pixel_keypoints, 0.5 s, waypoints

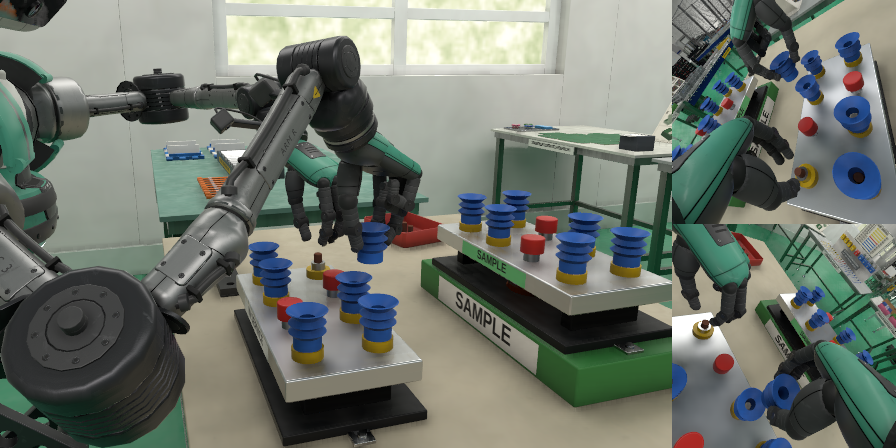R 41 14 714, 0 96 26, 66 -19 72, 30, tips 15 23 124, 25 68 126, 6 68 125, -10 42 56, -22 42 51. L -29 14 875, 5 97 22, -77 -10 63, 24, tips 15 -27 125, 23 -66 125, 6 -67 125, -10 -40 66, -22 -39 59. Base. Camera 373, 0 -97 -26

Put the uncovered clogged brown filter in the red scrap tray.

R538366492527523498546514483t504535487i497481493m500482492r500500500l501499500 L475419506468538504491543504t500500500m500500500r500500500l500500500 B500500500
